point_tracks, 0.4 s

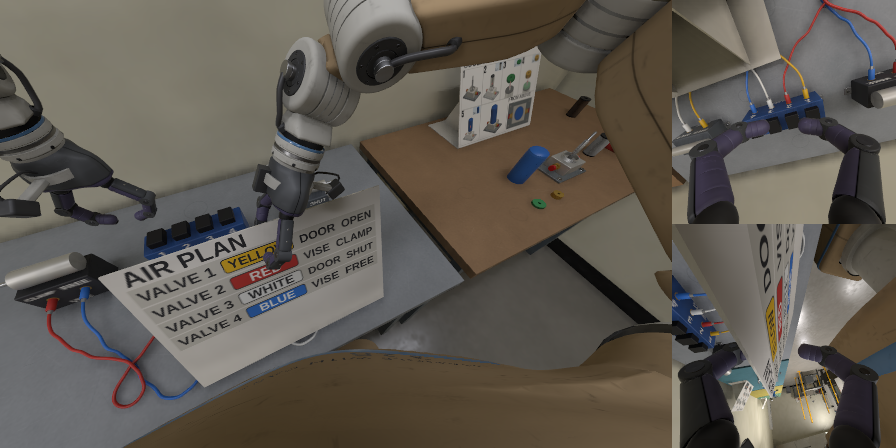R -111 42 344, -40 80 44, 42 59 -69, 36, tips 0 -30 131, 0 23 131. L -357 -5 388, 0 58 82, -98 14 -10, 30, tips 0 23 130, 0 -23 131. Base. Head -10 54. Camera 567, 0 -58 -81
0: (286.7, 181.4, 0.291)
1: (259.5, 238.7, 0.364)
2: (266.9, 263.5, 0.325)
3: (0.000, -0.030, 0.131)
4: (0.000, 0.023, 0.131)
10: (59.5, 165.3, 0.290)
11: (113.4, 221.9, 0.386)
12: (144.3, 217.9, 0.391)
13: (0.000, 0.023, 0.130)
14: (0.000, -0.023, 0.131)
base: (0.000, 0.000, 0.000)
head: (-0.176, 0.944)

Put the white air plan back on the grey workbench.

0: (286.5, 181.2, 0.291)
1: (259.4, 239.1, 0.362)
2: (266.5, 262.7, 0.326)
3: (0.000, -0.026, 0.129)
4: (0.000, 0.023, 0.130)
10: (59.5, 165.4, 0.290)
11: (113.3, 221.9, 0.386)
12: (144.2, 217.9, 0.391)
head: (-0.174, 0.944)
